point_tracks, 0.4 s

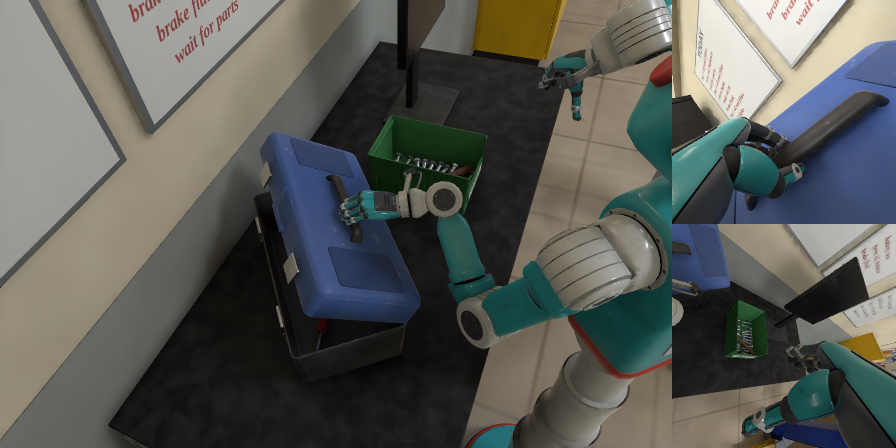R 322 -179 724, 9 64 77, -34 -70 63, 63, tips 10 -8 81, 14 69 82, 3 70 83, -8 70 80, -19 69 68. L 23 -21 877, -65 35 68, 76 25 60, 14, tips 10 -18 81, 11 -43 82, 3 -42 82, -8 -41 81, -18 -44 72. Camera 1902, -9 -64 -77
0: (582.3, 20.3, 0.632)
1: (577.4, 115.4, 0.698)
2: (541.4, 83.7, 0.750)
3: (0.010, -0.008, 0.081)
4: (0.014, 0.069, 0.082)
5: (0.003, 0.070, 0.083)
6: (-0.008, 0.070, 0.080)
7: (-0.019, 0.069, 0.068)
10: (399.0, 183.8, 0.796)
11: (355.5, 213.8, 0.887)
12: (340.9, 208.6, 0.866)
13: (0.010, -0.018, 0.081)
14: (0.011, -0.043, 0.082)
15: (0.003, -0.042, 0.082)
16: (-0.008, -0.041, 0.081)
17: (-0.018, -0.044, 0.072)

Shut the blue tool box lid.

0: (582.8, 20.2, 0.632)
1: (577.8, 115.4, 0.697)
2: (541.7, 83.6, 0.750)
10: (362.4, 193.9, 0.788)
11: (336.7, 223.7, 0.891)
12: (326.4, 223.3, 0.883)
13: (0.015, -0.045, 0.069)
14: (0.013, -0.024, 0.074)
15: (0.003, -0.034, 0.078)
16: (-0.008, -0.038, 0.080)
17: (-0.017, -0.041, 0.072)
